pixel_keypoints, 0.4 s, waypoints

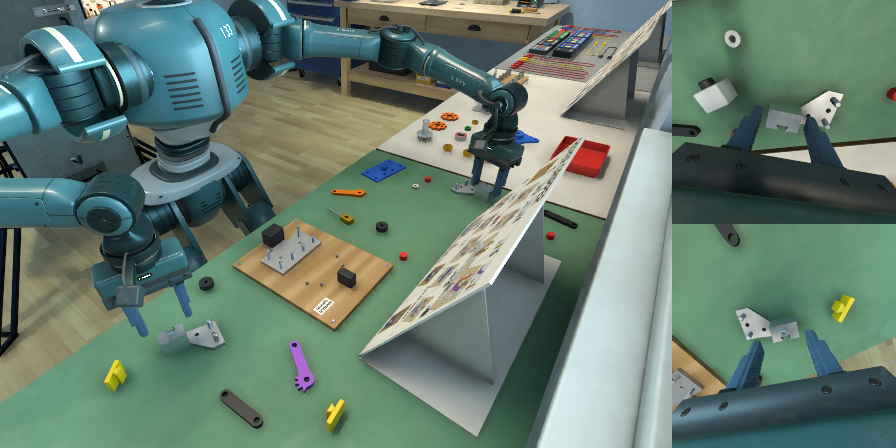R -261 142 579, 2 80 61, -84 35 -42, 54. L 362 -93 920, 3 79 61, -53 -51 68, 54. Base. Camera 1352, -2 -79 -61

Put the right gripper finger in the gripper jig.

R302550500 L658380508635438507659458507
